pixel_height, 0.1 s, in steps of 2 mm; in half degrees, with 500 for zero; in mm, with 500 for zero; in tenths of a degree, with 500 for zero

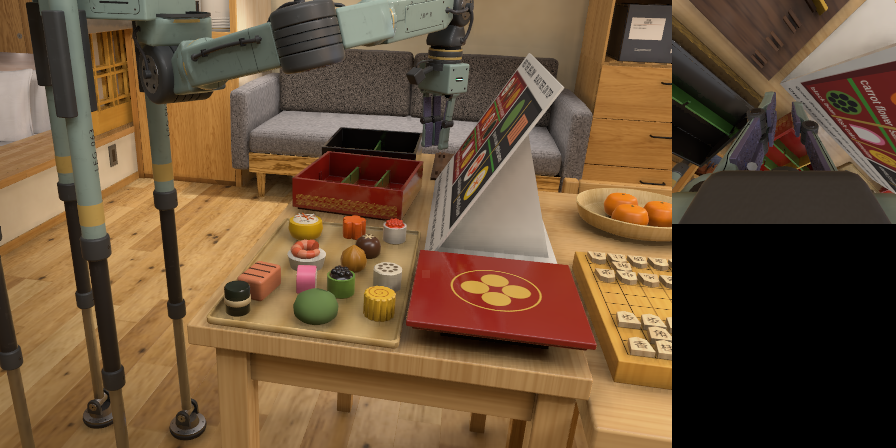R 208 277 1172, 0 100 0, 58 0 -82, 20. Base. Camera 1133, 1 37 93, 100 -2 0

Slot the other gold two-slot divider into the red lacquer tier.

R449135428500483499500
